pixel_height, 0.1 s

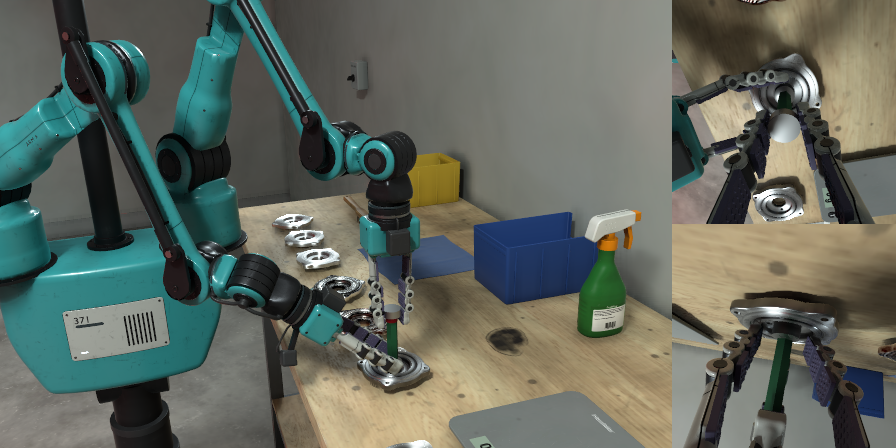R 53 539 913, 77 62 14, -18 1 98, 51. L 64 465 916, 0 100 0, 96 0 26, 28. Camera 581, -2 32 95, 100 5 0

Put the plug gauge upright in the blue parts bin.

R385360031500500504499 L392305128500500500472
